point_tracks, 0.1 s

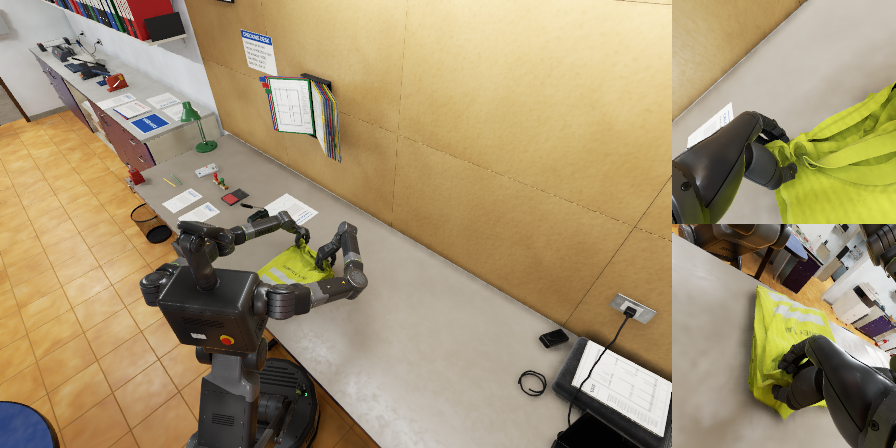R -44 207 1676, -1 75 66, -94 21 -25, 25, tips 15 29 124, 21 68 125, 4 69 125, -12 64 122, -28 66 109. L -176 108 1795, -7 83 56, -63 40 -67, 32, tips 15 -25 124, 21 -72 125, 4 -72 125, -12 -67 122, -28 -69 109. Base. Camera 1359, -6 -73 -68
0: (325.8, 248.6, 1.596)
1: (330.3, 264.8, 1.682)
2: (321.5, 267.1, 1.670)
3: (0.015, 0.029, 0.124)
4: (0.021, 0.068, 0.125)
5: (0.004, 0.069, 0.125)
6: (-0.012, 0.064, 0.122)
7: (-0.028, 0.066, 0.109)
10: (301.2, 224.7, 1.728)
11: (297.4, 246.1, 1.778)
12: (304.3, 241.7, 1.812)
13: (0.015, -0.025, 0.124)
14: (0.021, -0.072, 0.125)
15: (0.004, -0.072, 0.125)
16: (-0.012, -0.067, 0.122)
17: (-0.028, -0.069, 0.109)
base: (0.000, 0.000, 0.000)

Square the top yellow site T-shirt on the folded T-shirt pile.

0: (328.5, 245.8, 1.604)
1: (333.4, 262.1, 1.689)
2: (324.6, 264.2, 1.679)
10: (302.1, 223.5, 1.727)
11: (299.5, 244.6, 1.783)
12: (306.8, 239.1, 1.818)
13: (0.015, -0.022, 0.124)
16: (-0.012, -0.073, 0.122)
17: (-0.028, -0.075, 0.109)
